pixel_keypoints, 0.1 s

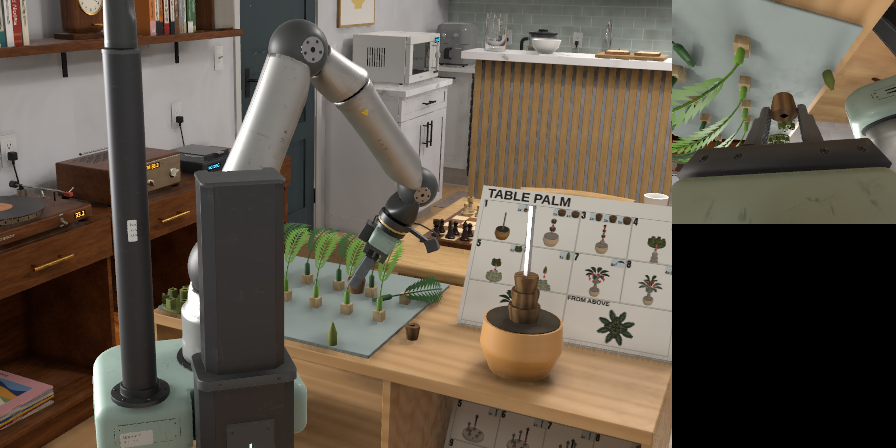R 42 107 1663, -51 80 33, -18 28 -94, 35. Base. Camera 686, 2 -96 -28

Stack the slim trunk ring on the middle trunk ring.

R574486492540557481543568486 B500500500
